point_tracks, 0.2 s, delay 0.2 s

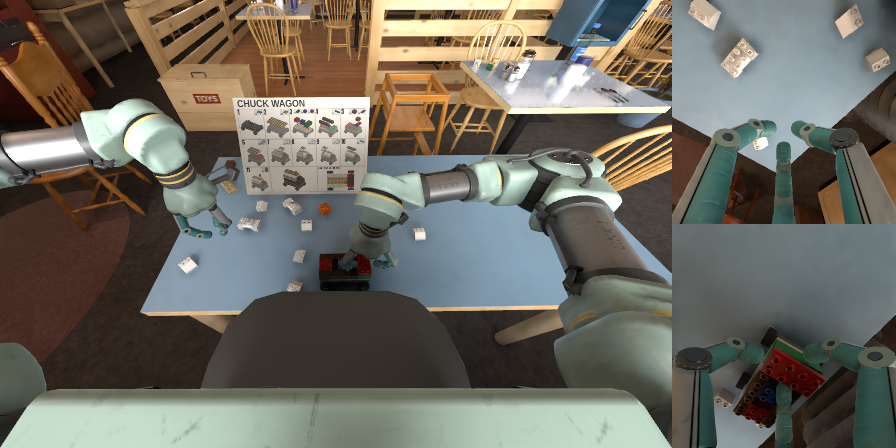R 73 90 574, -2 57 82, 4 82 -57, 47, tips 0 -32 132, 27 15 132, -28 16 132. L -284 11 527, 1 63 78, 94 26 -22, 21, tips 0 18 146, 16 -9 146, -16 -10 147. Base. Head 0 52. Camera 1284, 0 -62 -79
0: (370.1, 233.3, 0.475)
1: (362.0, 246.7, 0.593)
2: (364.9, 270.6, 0.555)
3: (0.000, -0.032, 0.132)
4: (0.027, 0.015, 0.132)
5: (-0.028, 0.016, 0.132)
10: (187.6, 189.8, 0.433)
11: (221.6, 230.1, 0.522)
12: (207.3, 225.5, 0.531)
13: (0.000, 0.018, 0.146)
14: (0.016, -0.009, 0.146)
15: (-0.016, -0.010, 0.147)
base: (0.000, 0.000, 0.000)
head: (-0.001, 0.901)

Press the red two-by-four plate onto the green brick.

0: (370.1, 228.6, 0.462)
1: (361.7, 243.3, 0.580)
2: (364.7, 267.5, 0.542)
5: (-0.028, 0.016, 0.133)
10: (187.7, 189.8, 0.433)
11: (221.6, 230.1, 0.522)
12: (207.4, 225.5, 0.531)
head: (0.002, 0.900)
